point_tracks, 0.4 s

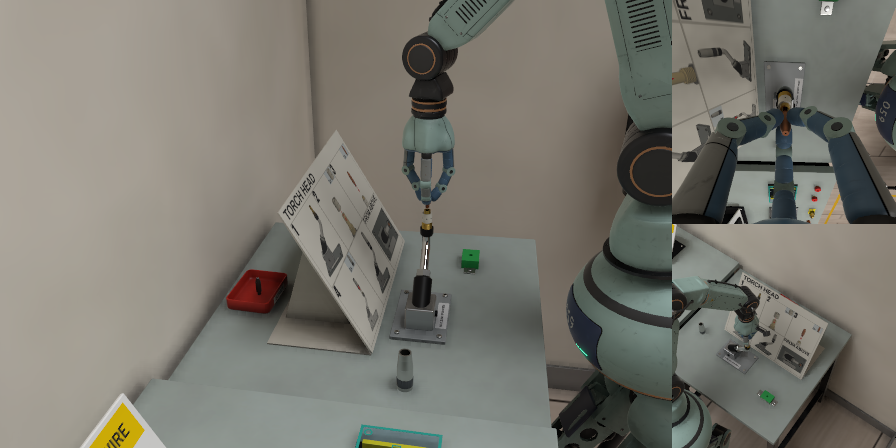R 165 -54 1209, 4 90 44, 76 26 -60, 6, tips 0 -9 147, 10 6 147, -10 6 146. Base. Camera 722, -4 -90 -44
0: (427.4, 129.7, 1.156)
1: (420.0, 191.4, 1.217)
2: (432.1, 194.8, 1.201)
3: (0.000, -0.009, 0.147)
4: (0.010, 0.006, 0.147)
5: (-0.010, 0.006, 0.146)
base: (0.000, 0.000, 0.000)

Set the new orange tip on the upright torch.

0: (427.0, 134.2, 1.161)
1: (421.6, 195.6, 1.220)
2: (429.7, 198.7, 1.206)
3: (0.000, -0.003, 0.144)
4: (0.001, -0.001, 0.142)
5: (-0.003, 0.002, 0.142)
